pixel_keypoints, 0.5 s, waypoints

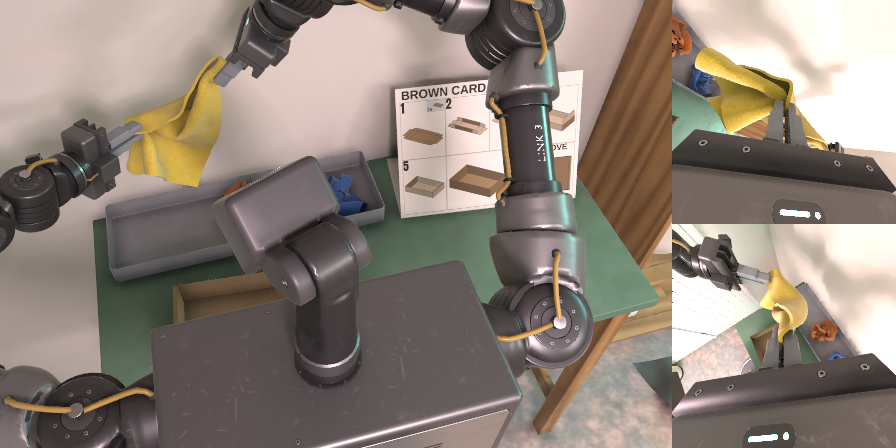R -171 -227 991, -62 43 65, 9 -79 61, 3. L -330 -150 1060, 49 -55 68, 8 -74 -67, 5. Base. Camera 1203, -2 -61 -79

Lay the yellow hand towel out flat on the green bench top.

R431203500386283501389272498 L242416501295335486301388514 B500500500
